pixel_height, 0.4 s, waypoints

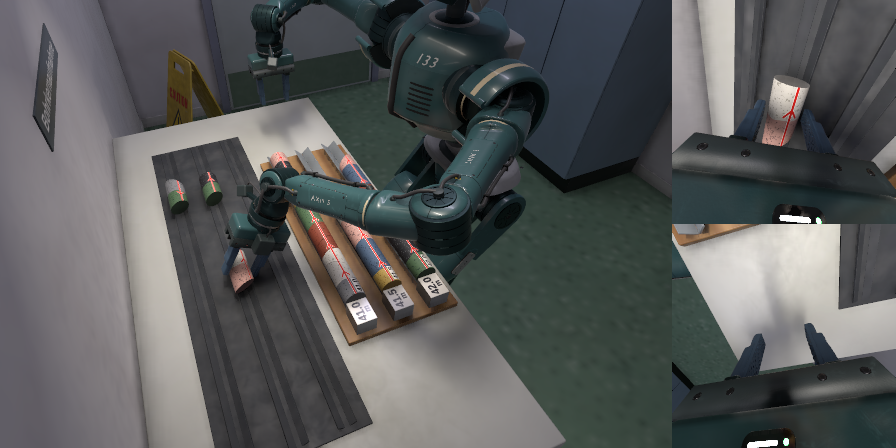R -173 625 1140, -1 100 -1, -92 -1 -40, 56. L -196 704 596, -45 87 -20, 81 49 34, 51. Base. Camera 732, -1 70 72, 100 1 0

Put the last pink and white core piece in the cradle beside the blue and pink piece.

R274096107 L240267028500500500460 B500500500
